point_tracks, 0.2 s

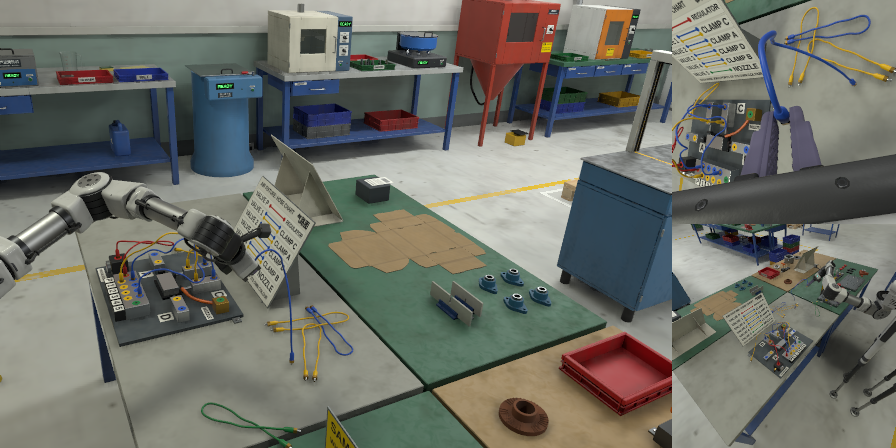R -201 100 1346, 18 35 92, 64 67 -38, 13. Base. Camera 1003, 5 -90 -43
0: (230.7, 250.3, 1.236)
1: (244.5, 261.1, 1.352)
2: (252.6, 270.8, 1.340)
base: (0.000, 0.000, 0.000)

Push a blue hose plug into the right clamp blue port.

0: (231.3, 261.1, 1.258)
1: (241.3, 268.3, 1.376)
2: (247.3, 273.9, 1.371)
